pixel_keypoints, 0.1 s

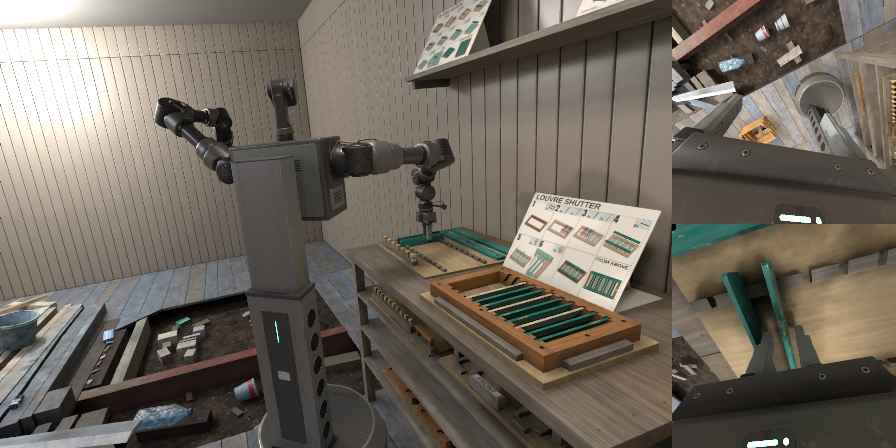R 424 57 1764, 10 97 24, 25 21 -95, 30. L -508 -221 1818, 11 97 24, 92 0 -39, 110. Base. Camera 560, -11 -97 -24

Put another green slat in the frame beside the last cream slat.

R588479500588516492590518508 L390392500 B500500500
